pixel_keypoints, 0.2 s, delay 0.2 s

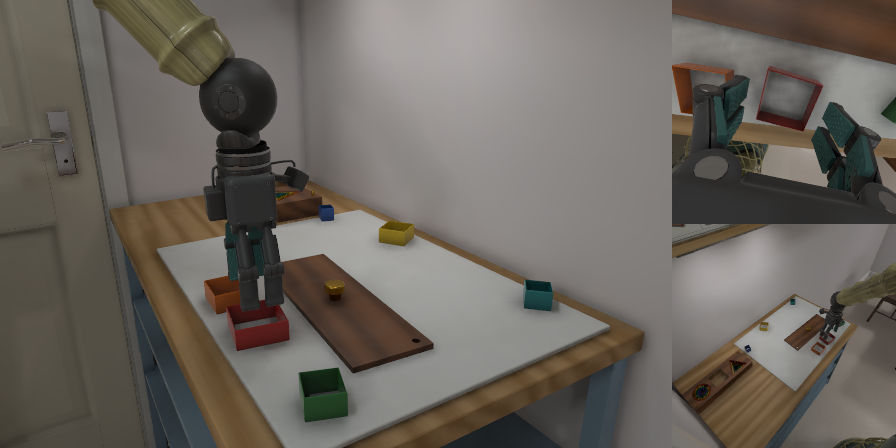R -105 75 653, 2 94 33, 35 30 -89, 80. Base. Camera 358, -2 -95 -32

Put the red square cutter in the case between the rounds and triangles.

R411460499412572498427620498 B500500500
